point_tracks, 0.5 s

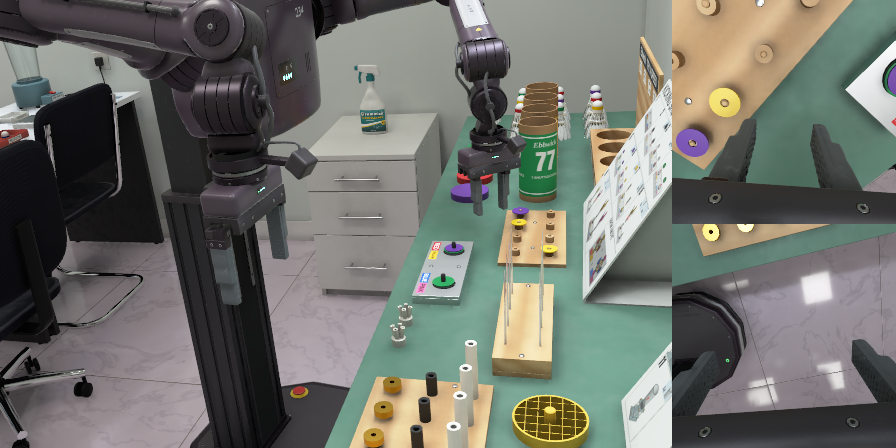R -97 56 891, 11 92 39, -40 40 -83, 110. L 302 -36 1432, 11 92 38, -93 23 -27, 45. Camera 618, -11 -92 -38
0: (240.4, 176.7, 0.844)
1: (280.4, 246.8, 0.944)
2: (227.9, 294.9, 0.837)
10: (487.6, 145.9, 1.386)
11: (474.9, 208.2, 1.423)
12: (503.9, 200.9, 1.441)

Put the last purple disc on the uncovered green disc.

0: (240.4, 176.8, 0.844)
1: (280.4, 246.9, 0.944)
2: (227.8, 294.9, 0.837)
10: (516.3, 140.1, 1.449)
11: (503.3, 200.0, 1.486)
12: (530.5, 193.1, 1.504)
